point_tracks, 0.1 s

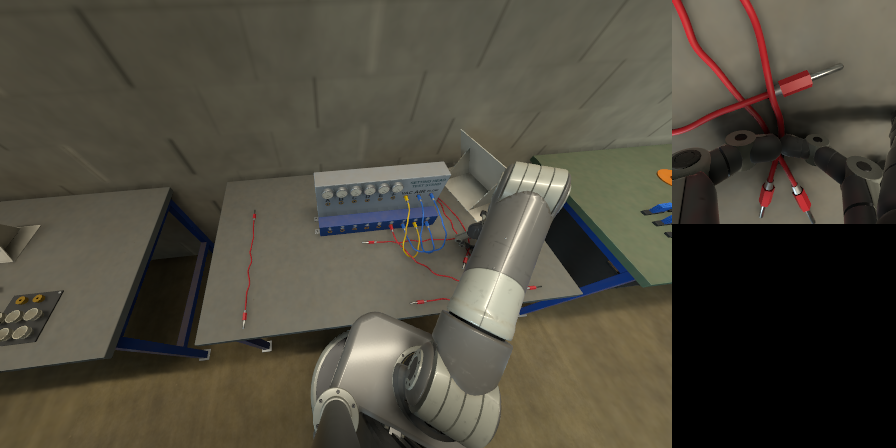R 595 105 998, 5 56 83, 94 25 -23, 0, tips 0 -14 155, 30 113 167, 0 5 160, -30 114 166. Base. Head 24 56. Camera 1698, 0 -55 -83
0: (481.8, 232.5, 0.899)
1: (466.2, 246.1, 1.000)
2: (471.1, 247.3, 0.996)
3: (0.000, -0.014, 0.155)
4: (0.030, 0.113, 0.167)
5: (0.000, 0.005, 0.160)
6: (-0.030, 0.114, 0.166)
base: (0.000, 0.000, 0.000)
head: (0.412, 0.986)

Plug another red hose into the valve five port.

0: (483.4, 230.9, 0.889)
1: (467.5, 244.8, 0.991)
2: (472.4, 246.0, 0.986)
3: (0.000, 0.004, 0.144)
4: (0.030, 0.107, 0.170)
5: (0.000, -0.028, 0.133)
6: (-0.030, 0.106, 0.171)
